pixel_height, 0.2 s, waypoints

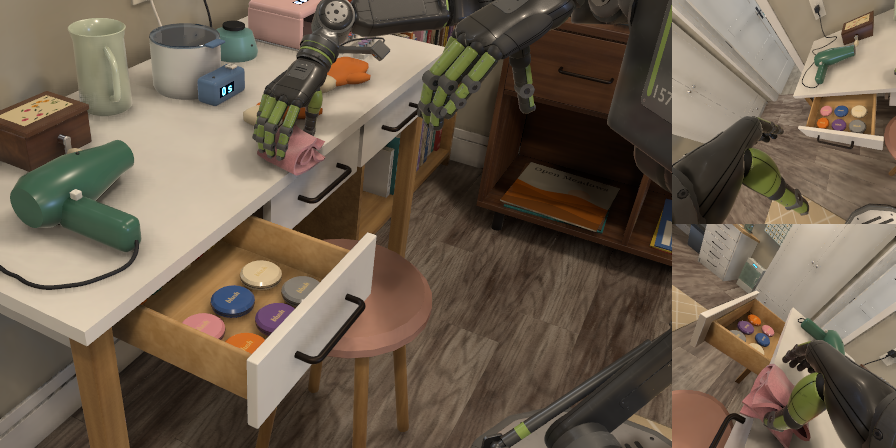R -40 559 1073, -11 97 -21, -46 -23 -86, 80, tips 14 0 124, 21 95 125, 4 95 126, -13 96 122, -27 95 107. L 170 321 728, 0 100 0, 96 0 28, 96, tips 15 12 123, 21 -106 124, 4 -106 125, -13 -107 122, -28 -104 102. Camera 706, 3 55 83, 100 -5 0

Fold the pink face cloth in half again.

R293143150489497506499t500501500i500500500m500500500r500500500l500501500 L477105385500500500500
